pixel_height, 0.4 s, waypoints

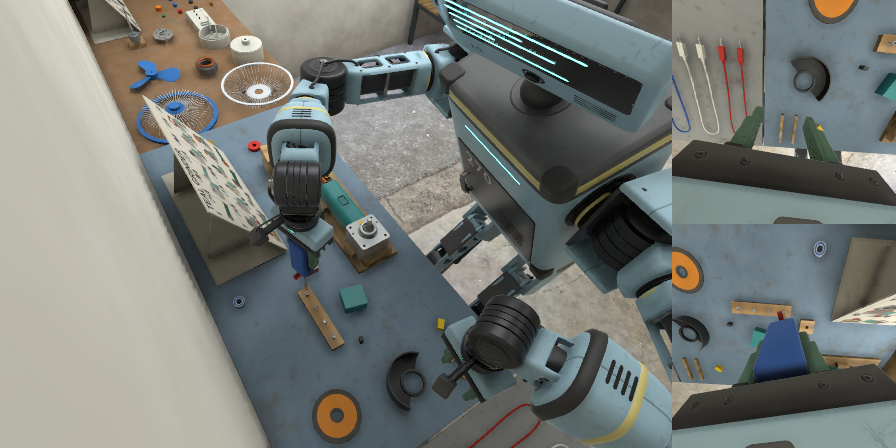R -45 665 412, 0 100 0, -76 0 65, 42. L 231 695 190, 0 100 0, -40 0 92, 56. Base. Camera 861, 2 81 59, 100 -3 0

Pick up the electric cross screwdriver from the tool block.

R304255191500499500490 L458375166 B500500500
